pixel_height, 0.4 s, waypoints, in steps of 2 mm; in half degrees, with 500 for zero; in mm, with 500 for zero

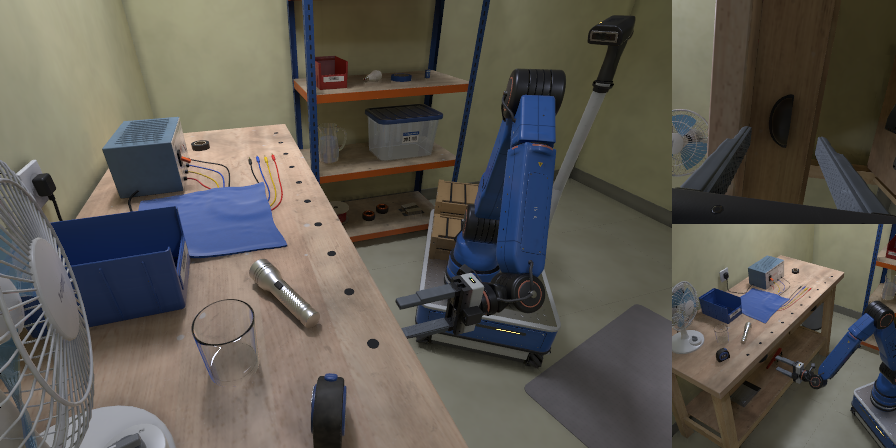R 129 559 524, -96 3 -26, 3 100 0, 81. Camera 1324, -1 53 85, 100 1 0

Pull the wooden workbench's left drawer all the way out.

R401322381500499503503
